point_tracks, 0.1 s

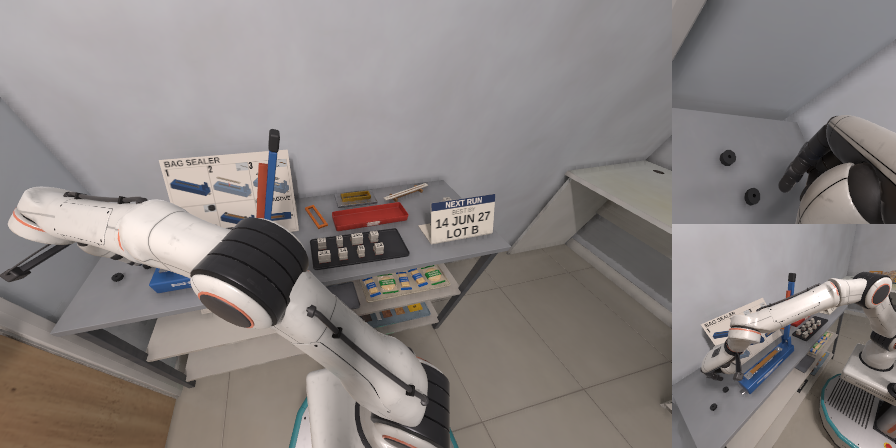R -585 87 636, 5 57 82, -81 -45 37, 26, tips 21 33 176, 22 100 178, 9 61 105, -14 57 94, -30 55 85. Base. Camera 1425, 0 -72 -69
0: (88.4, 230.5, 0.538)
1: (132.7, 257.7, 0.627)
2: (125.0, 249.5, 0.644)
3: (0.021, 0.033, 0.176)
4: (0.022, 0.100, 0.178)
5: (0.009, 0.061, 0.105)
6: (-0.014, 0.057, 0.094)
7: (-0.030, 0.055, 0.085)
base: (0.000, 0.000, 0.000)

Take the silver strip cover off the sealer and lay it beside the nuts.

0: (102.8, 223.9, 0.536)
1: (143.8, 254.6, 0.620)
2: (138.5, 244.4, 0.643)
3: (0.021, 0.031, 0.176)
4: (0.022, 0.102, 0.178)
5: (0.009, 0.062, 0.105)
7: (-0.030, 0.056, 0.085)
